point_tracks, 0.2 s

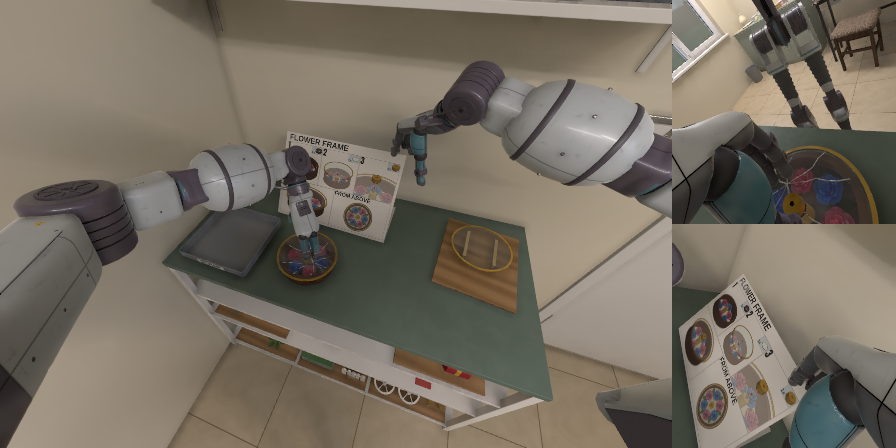R 191 -163 717, 0 67 74, -35 -69 63, 83, tips 21 -14 152, 22 125 154, 8 54 93. L -93 67 811, 0 67 74, -43 -67 61, 43, tips 22 -27 153, 33 -89 154, 9 -91 154. Base. Head -9 48. Camera 732, 0 -67 -74
0: (415.4, 120.2, 0.629)
1: (416.0, 173.8, 0.685)
2: (396.3, 152.8, 0.750)
3: (0.021, -0.014, 0.152)
4: (0.022, 0.125, 0.154)
5: (0.008, 0.054, 0.093)
10: (301.1, 218.0, 0.722)
11: (301.1, 237.7, 0.830)
12: (308.5, 252.5, 0.792)
13: (0.022, -0.027, 0.153)
14: (0.033, -0.089, 0.154)
15: (0.009, -0.091, 0.154)
base: (0.000, 0.000, 0.000)
head: (-0.158, 0.830)

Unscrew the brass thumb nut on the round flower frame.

0: (415.5, 120.1, 0.628)
1: (416.0, 173.7, 0.685)
2: (396.3, 152.7, 0.750)
4: (0.022, 0.130, 0.153)
10: (301.6, 222.1, 0.733)
11: (301.4, 240.6, 0.842)
12: (309.1, 255.9, 0.803)
13: (0.022, -0.025, 0.153)
14: (0.033, -0.091, 0.154)
